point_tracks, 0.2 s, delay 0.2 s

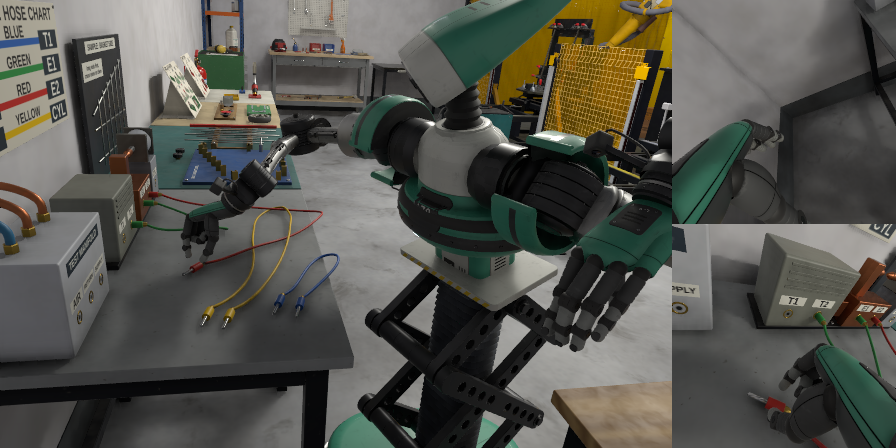R -304 66 1076, -24 96 13, -88 -27 40, 13, tips 15 27 124, 15 66 125, 7 44 74, -10 40 66, -21 39 60. L 282 102 557, -5 93 38, 85 -16 51, 96, tips 15 12 123, 21 -106 124, 4 -106 125, -13 -107 122, -28 -104 102. Base. Camera 520, 5 -93 -38
0: (206.3, 199.9, 1.061)
1: (201.0, 255.7, 1.069)
2: (189.3, 251.3, 1.083)
3: (0.015, 0.027, 0.124)
4: (0.015, 0.066, 0.125)
5: (0.007, 0.044, 0.074)
6: (-0.010, 0.040, 0.066)
7: (-0.021, 0.039, 0.060)
10: (614.7, 213.9, 0.511)
11: (615.4, 301.3, 0.586)
12: (554.2, 327.1, 0.527)
13: (0.015, 0.012, 0.123)
14: (0.021, -0.106, 0.124)
15: (0.004, -0.106, 0.125)
16: (-0.013, -0.107, 0.122)
17: (-0.028, -0.104, 0.102)
base: (0.000, 0.000, 0.000)

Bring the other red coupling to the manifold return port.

0: (204.9, 201.0, 1.066)
1: (200.8, 256.8, 1.072)
2: (188.9, 252.8, 1.085)
10: (614.7, 214.1, 0.511)
11: (615.4, 301.4, 0.586)
12: (554.2, 327.3, 0.527)
